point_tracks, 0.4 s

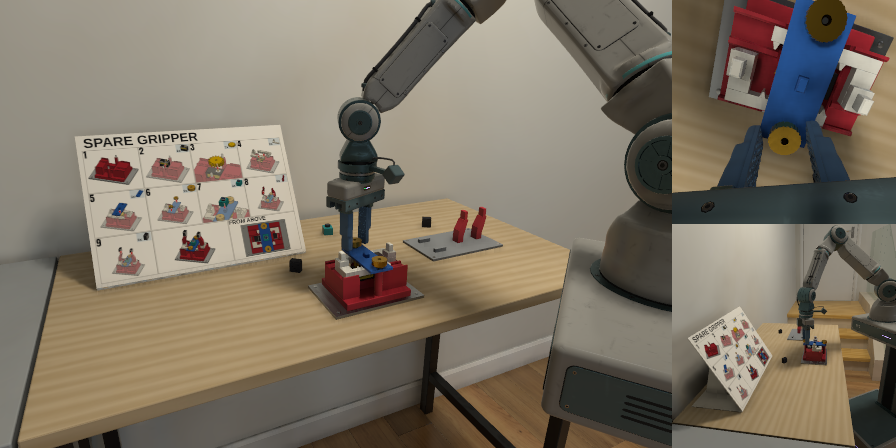R 36 30 860, -1 94 35, -68 25 -69, 37. Base. Camera 415, 1 -94 -34
0: (355.9, 177.1, 0.818)
1: (363.8, 235.0, 0.880)
2: (344.2, 243.2, 0.840)
base: (0.000, 0.000, 0.000)

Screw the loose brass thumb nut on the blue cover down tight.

0: (355.0, 177.1, 0.819)
1: (356.8, 237.5, 0.867)
2: (349.9, 240.4, 0.854)
